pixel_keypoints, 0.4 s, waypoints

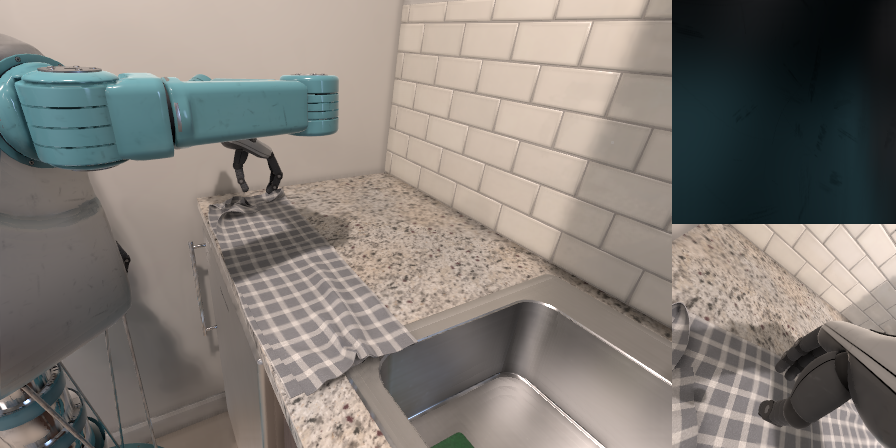R -181 -87 831, -5 89 46, 99 -2 13, 39, tips 15 20 124, 21 74 126, 4 74 125. L -506 123 817, 10 85 52, -84 35 -42, 10, tips 15 -34 124, 21 -59 125, 4 -60 125. Camera 1324, 5 -89 -46

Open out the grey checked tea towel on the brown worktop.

R416370518408446514430445519t500504500i500497499m500500500 L253514500268585499286575502t500500500i500500500m500500500
